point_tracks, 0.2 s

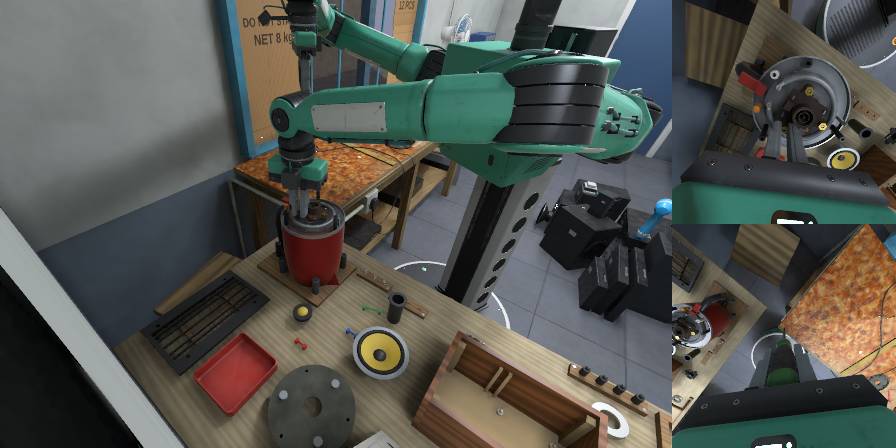R -85 -376 815, -3 79 61, -22 -60 77, 29. L -80 -31 670, -4 79 61, 95 21 -22, 9. Base. Camera 602, 4 -79 -61
0: (302.0, 29.7, 0.741)
1: (304.7, 84.8, 0.796)
2: (302.1, 80.2, 0.834)
10: (296.7, 158.9, 0.597)
11: (304.9, 210.5, 0.667)
12: (292.6, 207.8, 0.673)
base: (0.000, 0.000, 0.000)

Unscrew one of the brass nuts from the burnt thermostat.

0: (302.0, 29.4, 0.741)
1: (304.0, 83.2, 0.807)
2: (302.9, 81.3, 0.823)
10: (297.0, 158.6, 0.598)
11: (303.8, 208.5, 0.672)
12: (294.5, 209.1, 0.669)
